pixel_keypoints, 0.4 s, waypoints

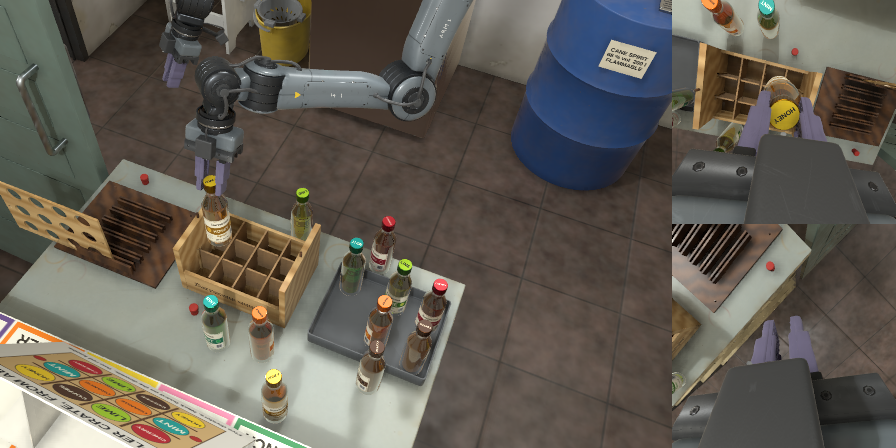R -391 -344 1489, -40 70 59, -52 -70 49, 15. L -237 -75 1194, -16 82 55, -94 -29 15, 29. Base. Camera 2134, 6 -60 -80

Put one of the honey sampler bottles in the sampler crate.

R349217500339290500333277500 L358360508345439507362448508 B500500500
